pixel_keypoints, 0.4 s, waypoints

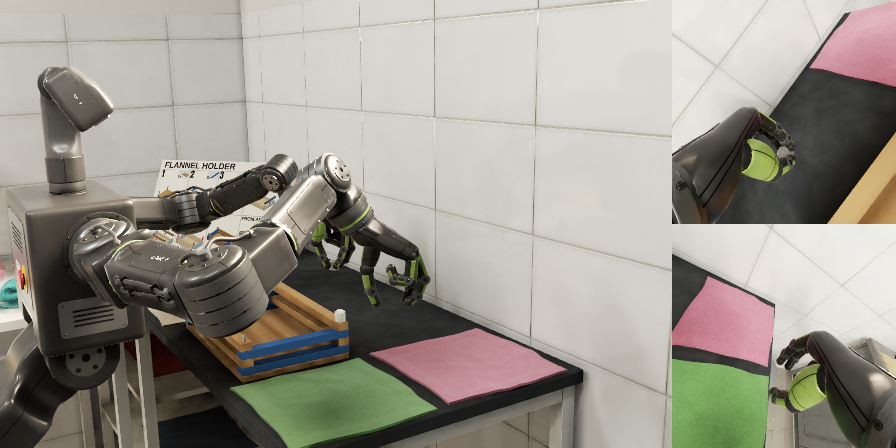R 88 116 1200, 2 98 21, 99 -6 15, 34, tips 15 22 124, 24 71 126, 6 72 125, -10 40 66, -21 39 59. L -6 82 1625, 4 97 22, -99 6 -9, 6, tips 16 -35 124, 24 -52 125, 5 -61 126, -10 -42 56, -22 -42 51. Base. Camera 549, -3 -98 -21

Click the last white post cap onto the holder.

R554498500540611500570607500t500500500i500500499m500500500r500500500l500500499 L453483410451573415460573408t500481493i498507497m500515492r500500500l500500500 B500500500
